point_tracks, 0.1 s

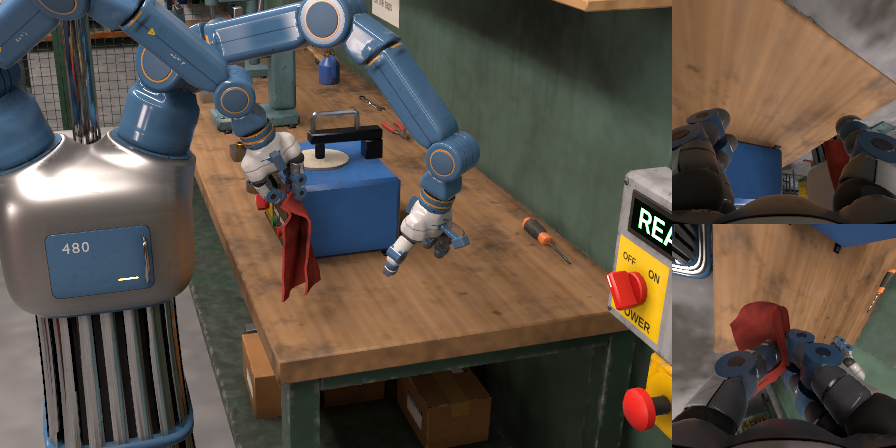R -83 -58 1609, 40 74 54, 79 -57 20, 0, tips 0 -13 118, 14 8 120, -16 7 119. L 142 55 1626, -24 77 59, -69 29 -66, 99, tips 0 62 116, 15 -60 118, -15 -61 118. Camera 1682, 0 -92 -40
0: (259.0, 137.3, 1.544)
1: (284.2, 193.7, 1.607)
2: (293.3, 187.4, 1.611)
3: (0.000, -0.013, 0.118)
4: (0.014, 0.008, 0.120)
5: (-0.016, 0.007, 0.119)
10: (433.9, 201.2, 1.555)
11: (392.0, 263.9, 1.587)
12: (433.9, 243.2, 1.666)
13: (0.000, 0.062, 0.116)
14: (0.015, -0.060, 0.118)
15: (-0.015, -0.061, 0.118)

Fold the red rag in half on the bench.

0: (268.3, 133.3, 1.550)
1: (284.2, 194.2, 1.607)
2: (293.7, 189.2, 1.613)
3: (0.000, 0.002, 0.108)
4: (0.015, -0.003, 0.114)
5: (-0.015, -0.003, 0.114)
10: (433.5, 196.3, 1.569)
11: (396.1, 262.7, 1.590)
12: (431.8, 240.2, 1.678)
14: (0.015, -0.060, 0.117)
15: (-0.015, -0.060, 0.118)
